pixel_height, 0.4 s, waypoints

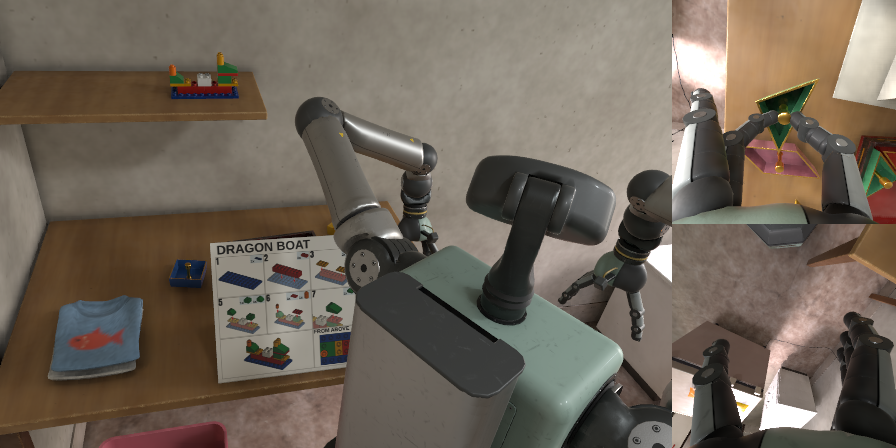R 614 713 814, 0 100 0, -66 0 75, 126, tips 0 -75 145, 23 74 147, 0 74 147, -23 74 147. L 269 839 1085, 8 97 -23, -94 0 -33, 10, tips 0 15 145, 23 -86 142, 0 -13 147, -23 -87 142. Base. Camera 929, 5 55 83, 100 -8 0

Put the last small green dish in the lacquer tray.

R601312216i500500500m500500500r500500500 L411260111500500500490t500489495i500495497m500517493r500498499 B500500500
